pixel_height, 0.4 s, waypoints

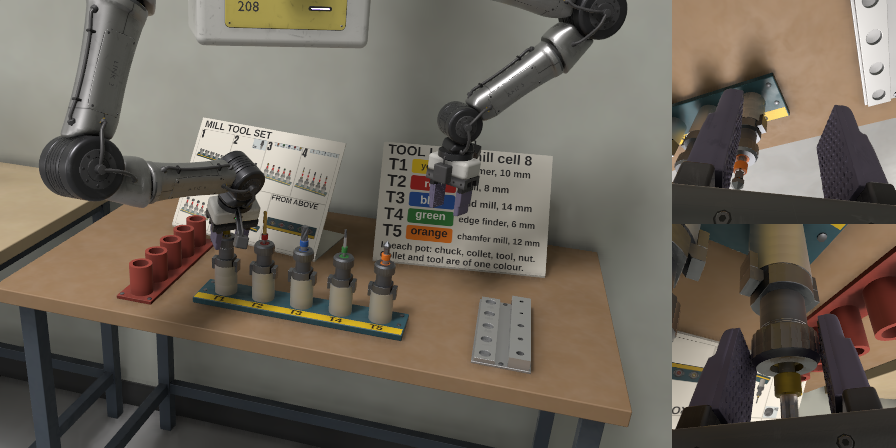R -189 593 1342, -18 92 36, -89 0 -46, 43. L 264 497 1357, 0 100 0, 71 0 -70, 50. Base. Camera 736, 2 38 93, 100 -6 0

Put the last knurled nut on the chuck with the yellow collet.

R223237143500579500492 L448204239500500500500 B500500500
